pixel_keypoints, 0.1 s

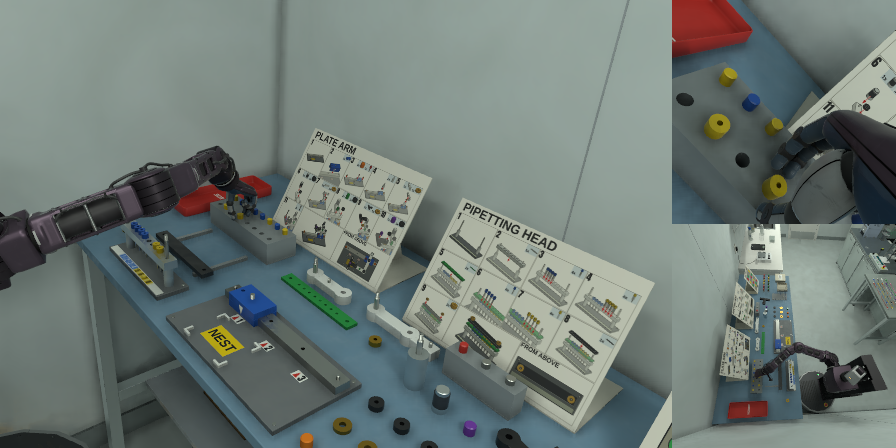R -254 -27 1615, -7 89 46, 67 -30 68, 28, tips 12 18 104, 20 59 105, 5 59 105, -8 33 55, -18 33 50. Base. Camera 800, 7 -89 -45

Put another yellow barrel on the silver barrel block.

R404421500399486503409480497t501504500i500498500m500498500r500500500l500500500 B500500500
